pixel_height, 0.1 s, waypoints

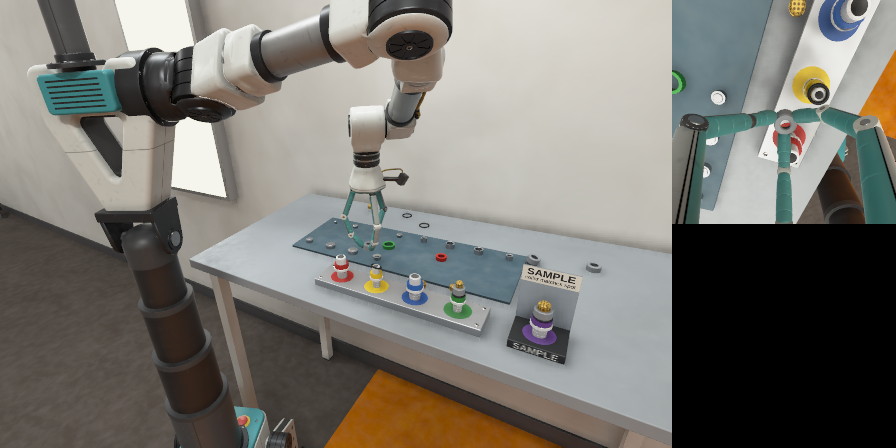R 47 447 829, -2 100 -1, -69 -2 -72, 17, tips 0 -15 198, 13 8 198, -13 8 198. Base. Camera 561, -3 42 91, 100 8 0

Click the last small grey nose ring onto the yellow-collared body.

R375256101499502501503t500522492i468481483m530484486 B501500500
